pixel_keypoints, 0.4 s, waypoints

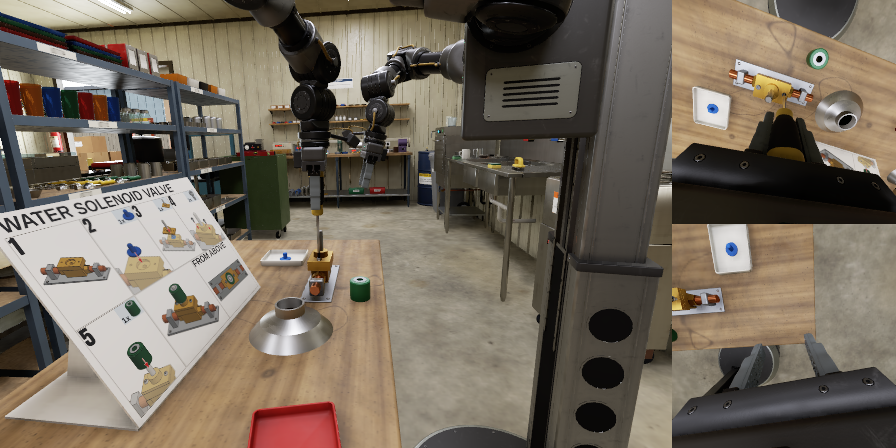R 86 -126 1088, -21 95 22, -6 -23 97, 55. L -44 -47 785, 1 97 22, -1 22 -97, 29. Camera 336, -3 -97 -23

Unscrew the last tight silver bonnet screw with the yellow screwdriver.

R536379500 L477386501483469523476468477
